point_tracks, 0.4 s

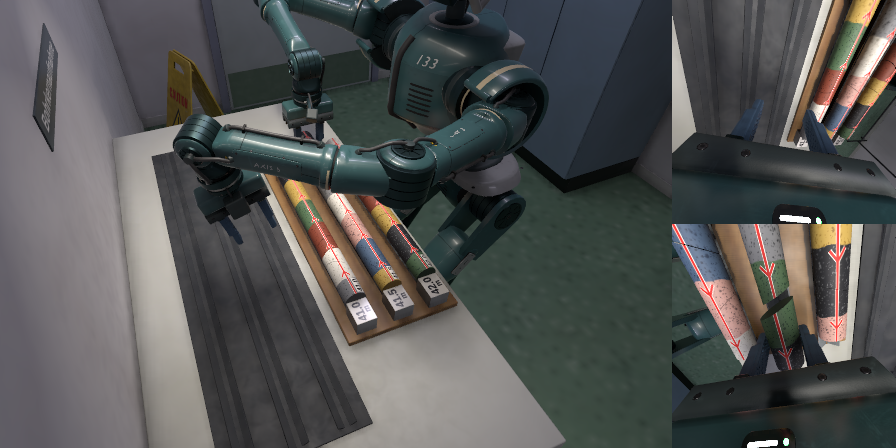R -66 -194 1133, 0 72 69, -92 27 -28, 41. L -148 8 827, 25 62 74, 89 -45 8, 56. Base. Camera 732, -1 -72 -70
0: (306.3, 100.5, 1.050)
1: (319.9, 141.7, 1.141)
2: (296.7, 147.2, 1.124)
10: (224.6, 181.4, 0.738)
11: (272.3, 217.8, 0.830)
12: (234.2, 237.0, 0.824)
base: (0.000, 0.000, 0.000)

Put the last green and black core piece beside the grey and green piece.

0: (307.8, 112.2, 1.065)
1: (319.3, 152.4, 1.156)
2: (300.0, 157.0, 1.141)
10: (224.6, 181.5, 0.738)
11: (272.3, 217.8, 0.830)
12: (234.2, 237.0, 0.824)
